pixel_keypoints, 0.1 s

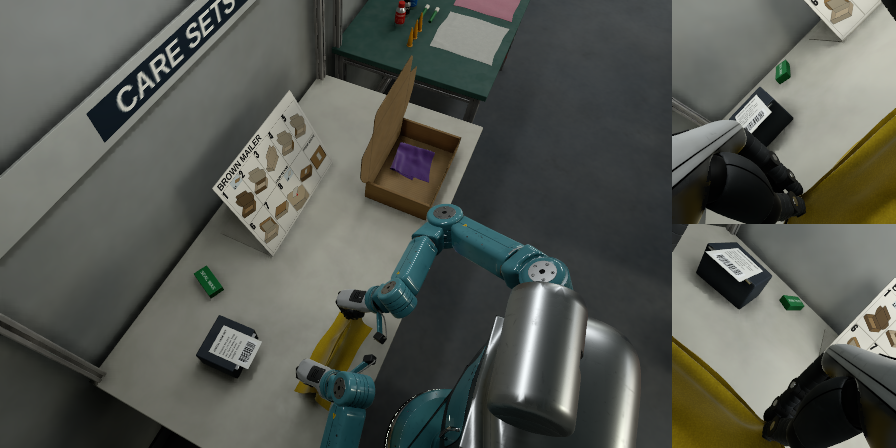R 37 239 1185, 0 53 85, -89 -40 24, 0, tips 15 38 125, 22 48 125, 7 48 125. L -51 382 1098, 0 52 85, 88 40 -24, 0, tips 16 -38 125, 21 -52 126, 4 -49 124. Base. Camera 1228, 0 -52 -85

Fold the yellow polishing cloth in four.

R526608473527637475521632475t504533484i496478489m498491494 L488718469494739472486733472t504465482i497523488m501509495 B500500500
